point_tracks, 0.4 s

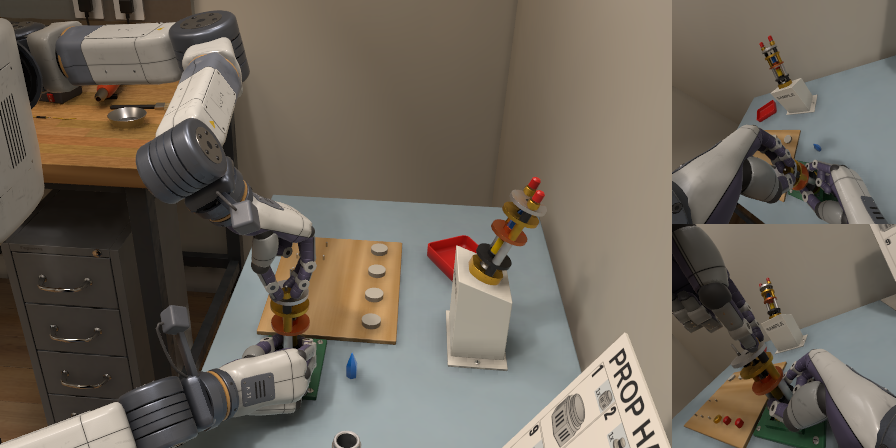R -60 160 949, 15 -15 98, 99 -4 -16, 7, tips 22 31 124, 17 63 125, 6 43 72, -10 40 64, -21 39 58. L -62 78 887, 1 86 51, -83 29 -47, 5, tips 15 -36 124, 24 -56 125, 6 -57 126, -10 -42 56, -22 -42 51. Base. Camera 1475, 1 -87 -50
0: (267.2, 377.4, 0.832)
1: (279.2, 344.8, 0.951)
2: (299.6, 344.6, 0.947)
3: (0.022, 0.031, 0.124)
4: (0.017, 0.063, 0.125)
5: (0.006, 0.043, 0.072)
6: (-0.010, 0.040, 0.064)
7: (-0.021, 0.039, 0.058)
10: (279.4, 201.2, 0.826)
11: (275.3, 290.4, 0.881)
12: (293.2, 283.5, 0.893)
13: (0.015, -0.036, 0.124)
14: (0.024, -0.056, 0.125)
15: (0.006, -0.057, 0.126)
16: (-0.010, -0.042, 0.056)
17: (-0.022, -0.042, 0.051)
base: (0.000, 0.000, 0.000)

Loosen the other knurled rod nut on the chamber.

0: (268.0, 384.1, 0.838)
1: (278.6, 352.3, 0.958)
2: (299.6, 352.3, 0.954)
3: (0.015, 0.030, 0.124)
4: (0.015, 0.063, 0.125)
10: (281.1, 202.2, 0.826)
11: (278.9, 290.7, 0.882)
12: (292.7, 285.0, 0.892)
13: (0.016, -0.048, 0.120)
14: (0.022, -0.050, 0.123)
15: (0.006, -0.051, 0.122)
16: (-0.011, -0.042, 0.057)
17: (-0.021, -0.041, 0.051)
